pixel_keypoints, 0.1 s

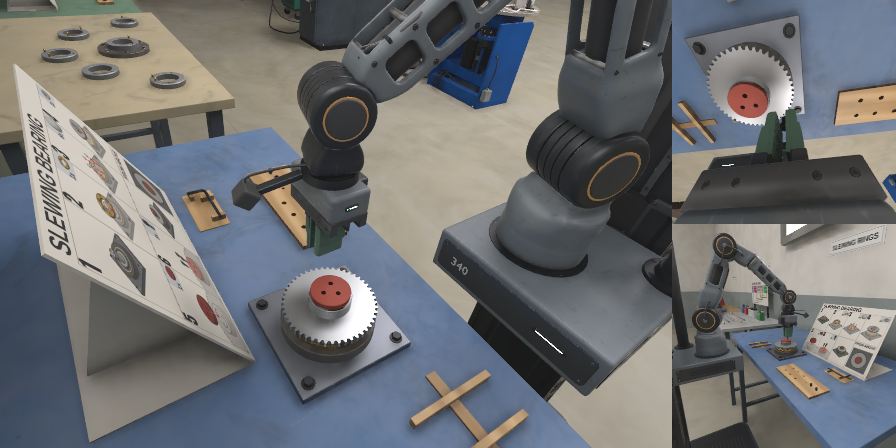R -15 21 540, -8 77 64, -55 -57 61, 9. Base. Camera 482, 8 -77 -63

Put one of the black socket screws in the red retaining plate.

R501434457498559465488542461 B500500500
